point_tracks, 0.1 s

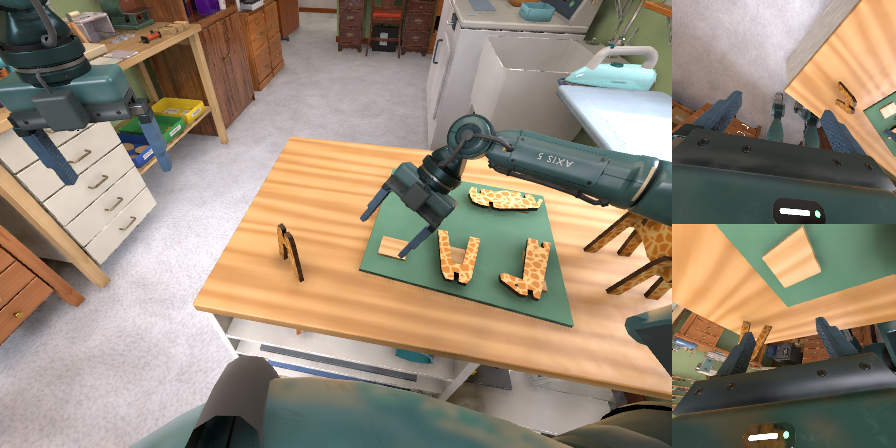R 91 16 547, -55 70 47, 69 69 -22, 85. L -299 -77 408, 0 70 72, 97 -18 18, 110. Base. Camera 1334, 0 -70 -72
0: (430.2, 181.8, 0.491)
1: (364.1, 212.4, 0.558)
2: (406.0, 252.1, 0.535)
10: (57.8, 73.5, 0.323)
11: (166.9, 159.4, 0.420)
12: (62.4, 173.7, 0.397)
base: (0.000, 0.000, 0.000)

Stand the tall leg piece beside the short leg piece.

0: (444.0, 185.3, 0.474)
1: (378.5, 216.8, 0.553)
2: (423.8, 254.1, 0.534)
10: (57.8, 73.5, 0.323)
11: (166.9, 159.4, 0.420)
12: (62.3, 173.7, 0.397)
